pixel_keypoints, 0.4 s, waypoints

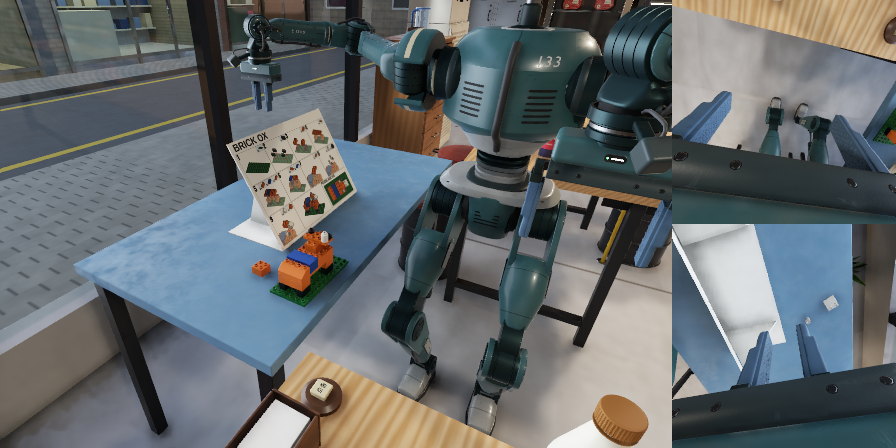R -213 -347 1147, -1 87 50, -86 -26 43, 28. L 288 18 456, 0 86 50, -86 -26 44, 110. Base. Camera 575, 0 -86 -50

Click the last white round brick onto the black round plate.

R426256569435319567423316566 L780374500
